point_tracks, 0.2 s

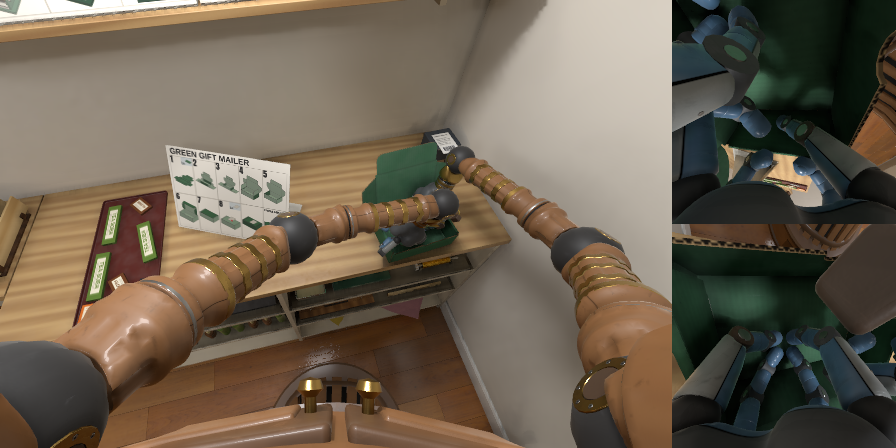R 295 6 1065, -27 70 66, -87 -47 14, 16, tips 0 -17 178, 18 0 178, 0 19 178, -17 2 178. L 179 54 1015, -36 38 85, 73 68 1, 12, tips 0 -3 177, 35 0 132, 0 -34 132, -36 -4 125. Base. Head 1 57. Camera 923, 0 -54 -84
0: (432.6, 199.7, 0.985)
1: (420.9, 226.9, 1.062)
2: (411.8, 222.2, 1.067)
3: (0.000, -0.017, 0.178)
4: (0.018, 0.000, 0.178)
5: (0.000, 0.019, 0.178)
6: (-0.017, 0.002, 0.178)
10: (406.5, 225.9, 0.912)
11: (390.1, 241.8, 1.015)
12: (383.3, 235.4, 1.014)
13: (0.000, -0.003, 0.177)
14: (0.035, 0.000, 0.132)
15: (0.000, -0.034, 0.132)
16: (-0.036, -0.004, 0.125)
base: (0.000, 0.000, 0.000)
head: (0.020, 0.999)

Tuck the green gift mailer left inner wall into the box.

0: (431.4, 202.7, 0.998)
1: (420.8, 230.3, 1.072)
2: (410.2, 224.9, 1.078)
3: (0.000, -0.023, 0.181)
4: (0.019, 0.000, 0.178)
5: (0.000, 0.019, 0.179)
6: (-0.055, -0.009, 0.189)
10: (402.7, 229.6, 0.929)
11: (386.3, 244.8, 1.031)
12: (379.6, 238.5, 1.030)
13: (0.000, -0.002, 0.177)
14: (0.035, 0.001, 0.132)
15: (0.001, -0.034, 0.132)
16: (-0.032, 0.007, 0.135)
